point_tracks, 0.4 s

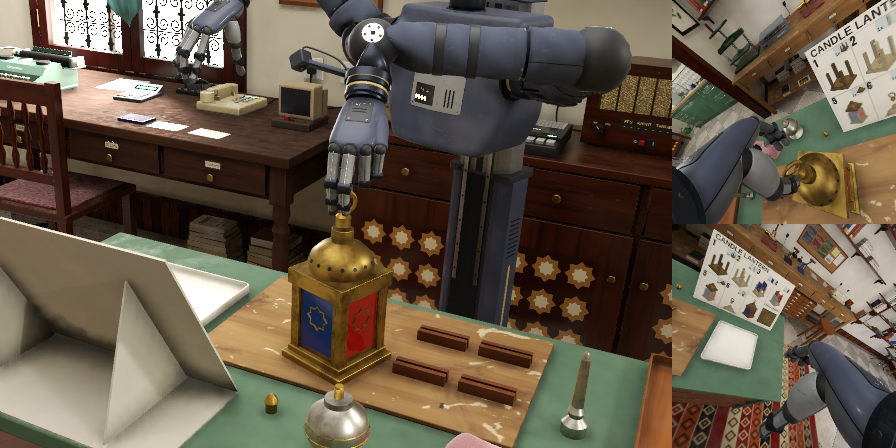R -221 -280 1434, -4 93 37, -69 24 -68, 96, tips 15 -12 123, 21 106 124, 4 106 125, -13 107 122, -28 104 102. L 10 -36 1073, -5 93 36, 18 -35 92, 46, tips 15 -16 124, 24 -77 126, 6 -77 126, -10 -40 65, -22 -40 57. Base. Camera 1433, 4 -93 -37
0: (214.6, 4.3, 1.390)
1: (239.7, 68.3, 1.474)
2: (189.7, 74.8, 1.394)
3: (0.015, -0.012, 0.123)
4: (0.021, 0.106, 0.124)
5: (0.004, 0.106, 0.125)
6: (-0.013, 0.107, 0.122)
7: (-0.028, 0.104, 0.102)
10: (347.1, 111.5, 1.029)
11: (346.5, 189.4, 1.103)
12: (338.3, 204.8, 1.042)
13: (0.015, -0.016, 0.124)
14: (0.024, -0.077, 0.126)
15: (0.006, -0.077, 0.126)
16: (-0.010, -0.040, 0.065)
17: (-0.022, -0.040, 0.057)
base: (0.000, 0.000, 0.000)

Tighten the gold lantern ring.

0: (214.5, 4.3, 1.390)
1: (239.7, 68.3, 1.473)
2: (189.7, 74.9, 1.394)
10: (354.9, 113.4, 1.023)
11: (352.7, 191.0, 1.098)
12: (347.0, 207.3, 1.037)
14: (0.025, -0.077, 0.126)
16: (-0.010, -0.040, 0.066)
17: (-0.021, -0.039, 0.060)
